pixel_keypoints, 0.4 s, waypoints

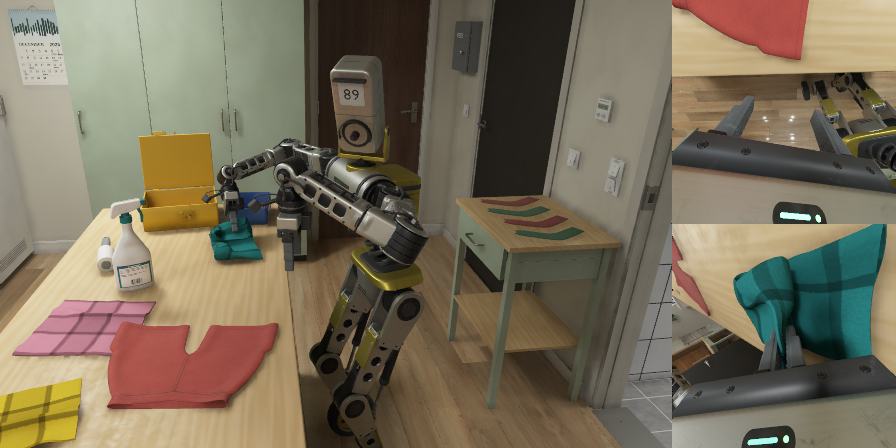R -353 20 1776, 20 93 -30, -25 34 91, 8. L -101 79 1205, -1 93 38, 12 -37 92, 80. Base. Camera 746, 1 -93 -37

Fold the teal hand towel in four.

R394458505399504509398507503 L455477500 B500500500
